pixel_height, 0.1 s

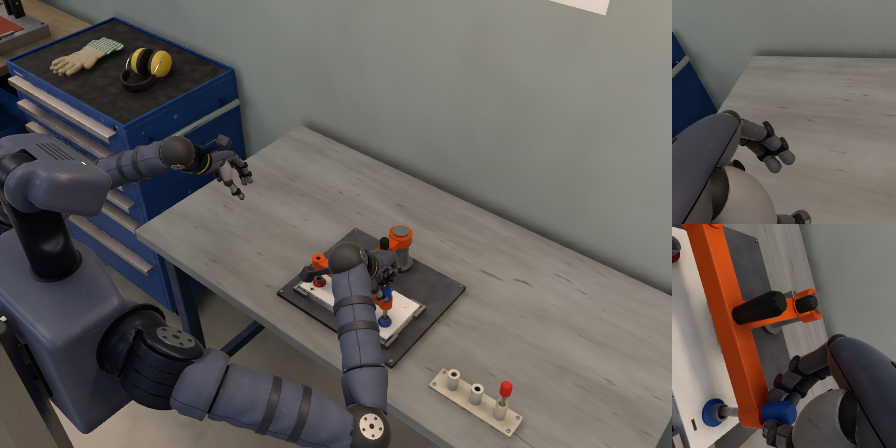R 88 1040 968, 40 92 -5, 15 -1 99, 14, tips 15 31 124, 23 59 126, 6 61 125, -10 43 56, -22 42 51. L -240 988 1268, 45 89 -6, -13 0 -99, 42, tips 15 -18 124, 23 -75 125, 6 -76 125, -10 -40 66, -21 -39 60. Base. Camera 1172, -1 66 75, 100 1 0

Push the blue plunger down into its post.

R384292129499500500486t501512496i500494498m500495498r500500500l500500500 L242186184t500501500i500500500m499500500r500500499l501500500 B500500500
